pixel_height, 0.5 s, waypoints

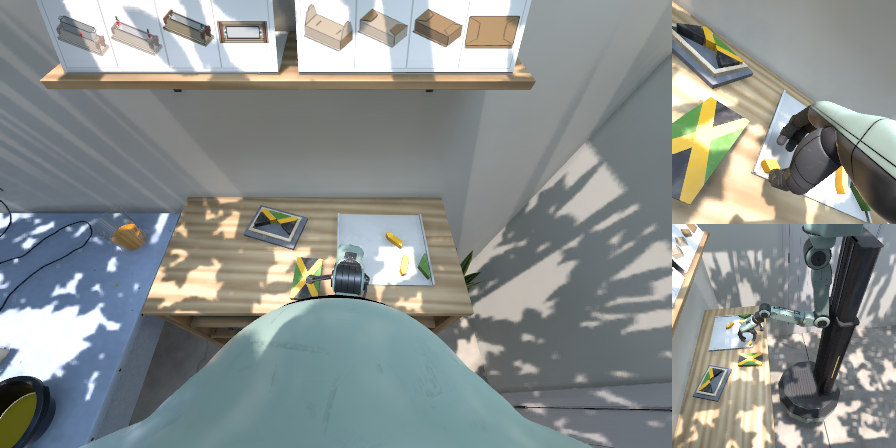R 27 820 365, 0 100 0, 14 0 99, 42, tips 19 26 149, 31 87 149, 9 87 150, -13 48 79. Base. Head 0 56. Camera 891, 0 83 56, 100 0 0

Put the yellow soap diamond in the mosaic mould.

R344271067500501500499t500500500i500500500m500500500r500500500 B500500500 E501500
